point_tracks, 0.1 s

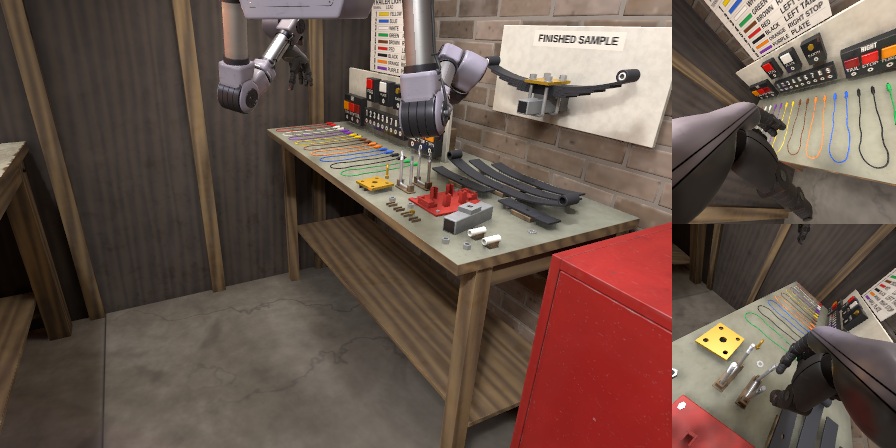R 293 -268 1351, 0 91 42, -50 -36 79, 12, tips 15 27 125, 22 65 125, 5 44 74, -11 40 66, -27 37 59. L -126 -488 1579, 1 91 42, -45 37 -81, 96, tips 15 12 123, 26 -105 124, 5 -106 125, -16 -106 122, -40 -102 103. Base. Camera 1353, -1 -91 -41
0: (436.5, 92.2, 1.301)
1: (436.5, 134.6, 1.338)
2: (429.3, 132.4, 1.364)
3: (0.015, 0.027, 0.125)
4: (0.022, 0.065, 0.125)
5: (0.005, 0.044, 0.074)
6: (-0.011, 0.040, 0.066)
7: (-0.027, 0.037, 0.059)
10: (297.6, 46.9, 1.529)
11: (290.3, 85.8, 1.532)
12: (307.4, 81.7, 1.626)
13: (0.015, 0.012, 0.123)
14: (0.026, -0.105, 0.124)
15: (0.005, -0.106, 0.125)
16: (-0.016, -0.106, 0.122)
17: (-0.040, -0.102, 0.103)
base: (0.000, 0.000, 0.000)

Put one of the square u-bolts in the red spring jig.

0: (436.5, 92.3, 1.300)
1: (436.5, 134.7, 1.337)
2: (429.3, 132.5, 1.363)
4: (0.022, 0.064, 0.125)
10: (297.7, 47.1, 1.528)
11: (290.2, 86.0, 1.531)
12: (307.3, 81.9, 1.625)
base: (0.003, 0.000, 0.014)
